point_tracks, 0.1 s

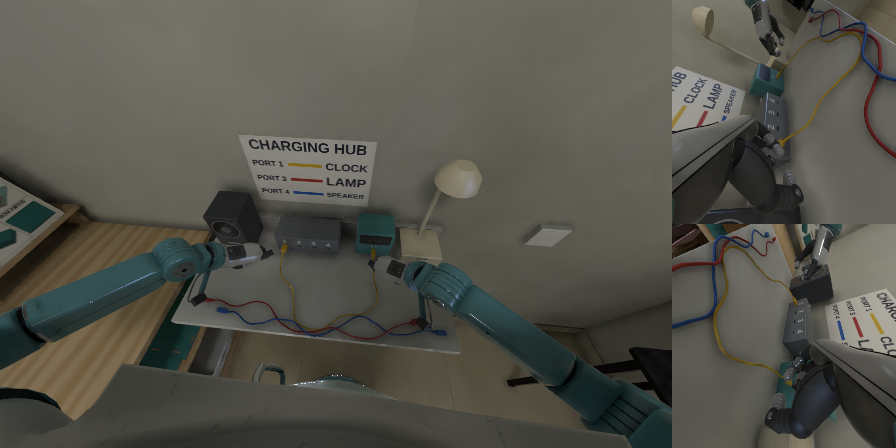R 148 133 628, 21 23 95, -87 -41 29, 12, tips 18 28 106, 17 67 107, 7 43 74. L -232 106 648, -9 30 95, -92 34 -19, 13, tips 17 -27 107, 17 -67 108, 6 -43 74. Base. Camera 631, 0 -63 -77
0: (388.2, 268.7, 0.514)
1: (393.0, 273.0, 0.623)
2: (382.3, 267.7, 0.633)
3: (0.018, 0.028, 0.106)
4: (0.017, 0.067, 0.107)
5: (0.007, 0.043, 0.074)
10: (242.0, 252.7, 0.534)
11: (249.2, 261.8, 0.645)
12: (260.4, 257.7, 0.651)
13: (0.017, -0.027, 0.107)
14: (0.017, -0.067, 0.108)
15: (0.006, -0.043, 0.074)
base: (0.000, 0.000, 0.000)

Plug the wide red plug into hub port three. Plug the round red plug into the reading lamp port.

0: (392.5, 277.4, 0.502)
1: (400.3, 283.9, 0.605)
2: (389.9, 276.2, 0.619)
10: (229.1, 256.2, 0.528)
11: (237.0, 269.2, 0.633)
12: (247.7, 262.6, 0.643)
13: (0.017, -0.027, 0.106)
14: (0.017, -0.066, 0.108)
